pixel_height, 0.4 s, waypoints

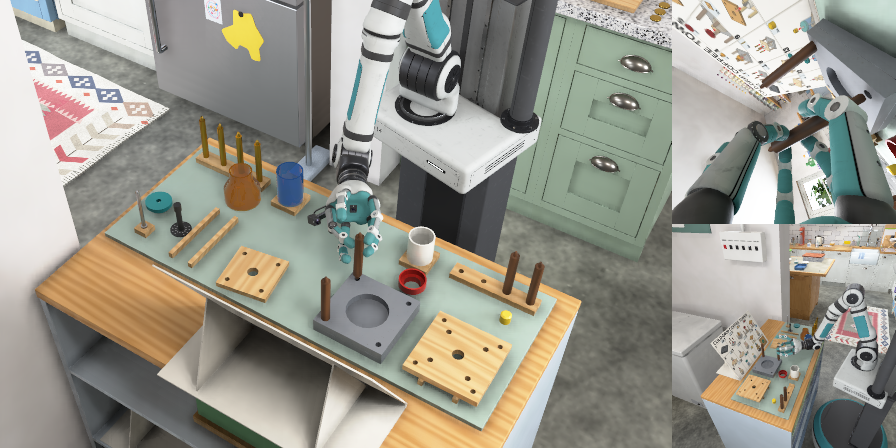R 52 1190 1129, 0 0 -100, 100 -1 0, 26, tips 0 -4 144, 39 -13 147, 16 24 150, -16 25 151, -73 -24 147. Base. Camera 1333, 1 71 70, 100 -2 0

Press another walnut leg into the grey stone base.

R352244137500500500485t500508494i500500500m498493498r502493497l500500500 B500500500
